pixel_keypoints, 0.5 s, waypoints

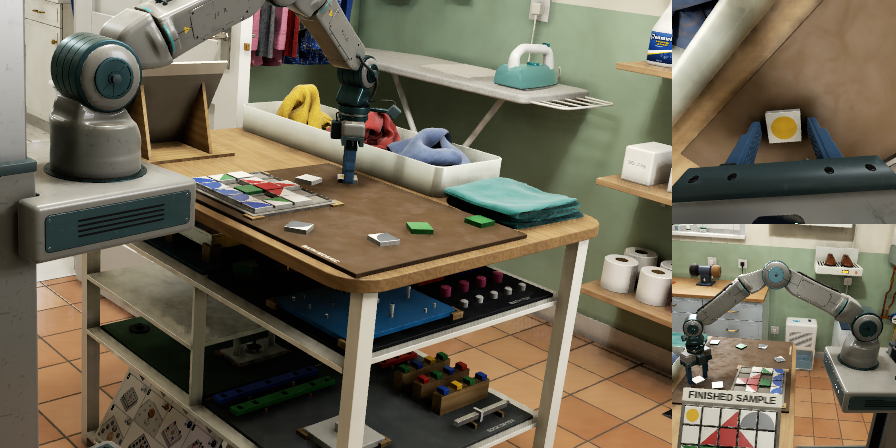R 26 -109 2018, -9 95 30, 4 31 -95, 57. Base. Camera 523, 8 -95 -30

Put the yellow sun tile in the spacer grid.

R515336499509413494511422503 B500500500
